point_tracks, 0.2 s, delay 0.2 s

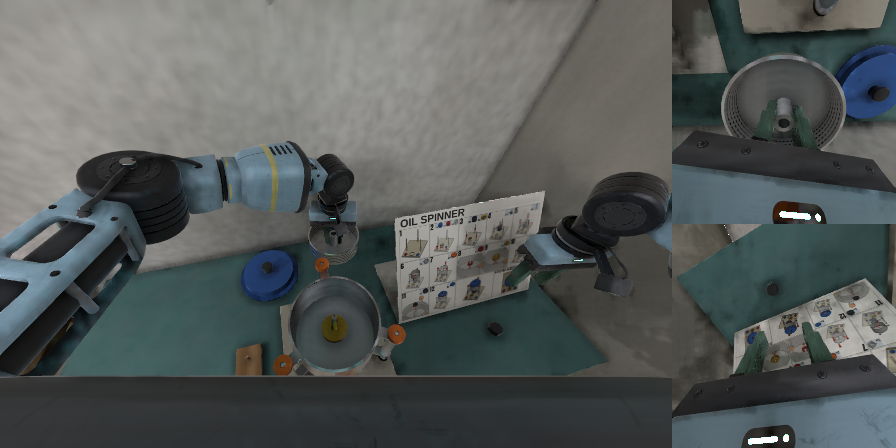R 394 113 461, 0 68 74, -100 5 -5, 49. L -7 40 620, 0 67 74, -100 -1 1, 22. Base. Camera 636, 0 -67 -74
0: (572.2, 242.2, 0.372)
1: (542.7, 277.0, 0.462)
2: (510.3, 278.9, 0.459)
10: (332.1, 205.7, 0.531)
11: (325.0, 237.3, 0.620)
12: (340.2, 237.5, 0.620)
base: (0.000, 0.000, 0.000)

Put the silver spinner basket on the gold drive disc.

0: (556.4, 283.4, 0.422)
1: (531.4, 306.0, 0.514)
2: (504.3, 311.2, 0.506)
10: (344.1, 183.4, 0.440)
11: (338.0, 224.3, 0.529)
12: (347.1, 224.4, 0.528)
